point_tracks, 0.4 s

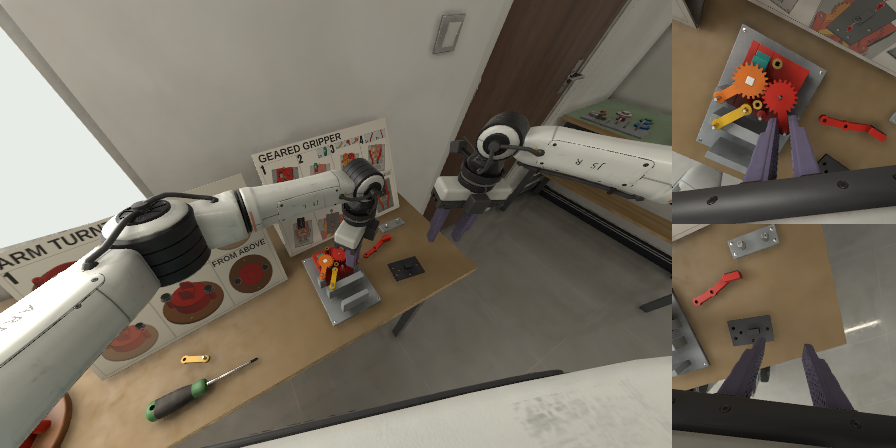R 268 29 556, 0 66 75, 100 -2 1, 51. L 44 92 591, -1 66 75, 45 -67 59, 15. Base. Head -10 49. Camera 568, 0 -66 -75
0: (463.6, 198.8, 0.466)
1: (428.5, 234.8, 0.556)
2: (457.0, 234.2, 0.557)
10: (355.2, 229.0, 0.501)
11: (354.4, 253.0, 0.602)
12: (349.1, 263.0, 0.581)
base: (0.000, 0.000, 0.000)
head: (-0.175, 0.848)

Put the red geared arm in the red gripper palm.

0: (463.8, 198.8, 0.465)
1: (428.6, 234.8, 0.555)
2: (457.1, 234.3, 0.556)
10: (355.4, 228.9, 0.500)
11: (355.7, 250.8, 0.605)
12: (348.1, 265.2, 0.576)
